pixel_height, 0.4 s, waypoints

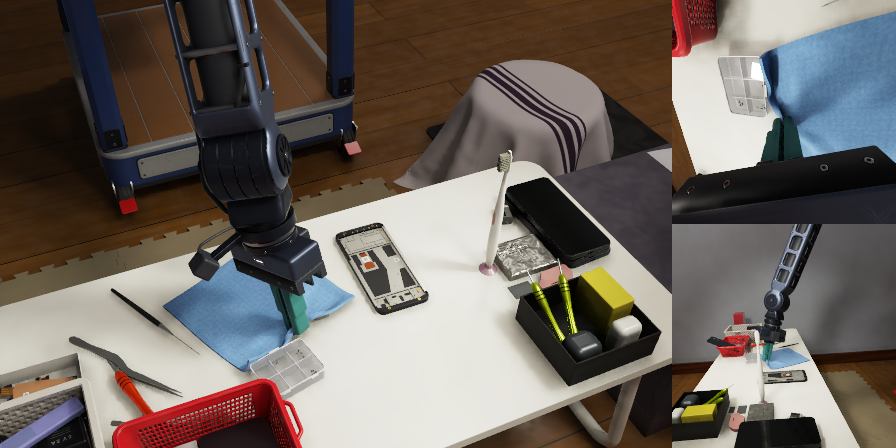R -53 699 595, 21 96 -19, -72 28 64, 3. Camera 716, 0 67 74, 100 1 0

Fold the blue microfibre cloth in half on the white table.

R293316019476500471497
